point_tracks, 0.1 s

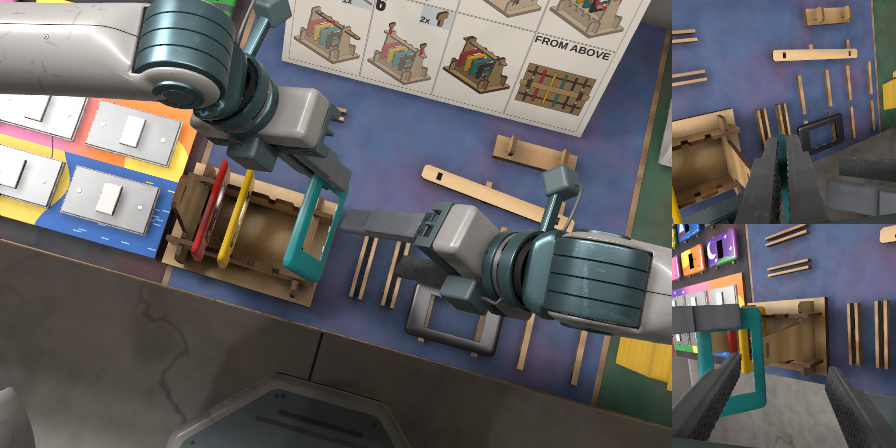R 49 23 814, -60 -9 79, 64 54 55, 81. L -3 -51 825, 45 32 83, 85 15 -51, 7. Base. Camera 1001, 2 -21 -98
0: (465.5, 258.8, 0.719)
1: (351.0, 218.3, 0.786)
2: (410.0, 268.8, 0.842)
10: (274.2, 127.5, 0.725)
11: (342.8, 177.0, 0.818)
12: (321.1, 174.0, 0.832)
base: (0.000, 0.000, 0.000)

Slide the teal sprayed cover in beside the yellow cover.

0: (468.8, 280.8, 0.743)
1: (382.2, 226.3, 0.834)
2: (426.2, 298.5, 0.867)
10: (278.2, 124.4, 0.710)
11: (316.7, 170.3, 0.821)
12: (298.9, 166.4, 0.826)
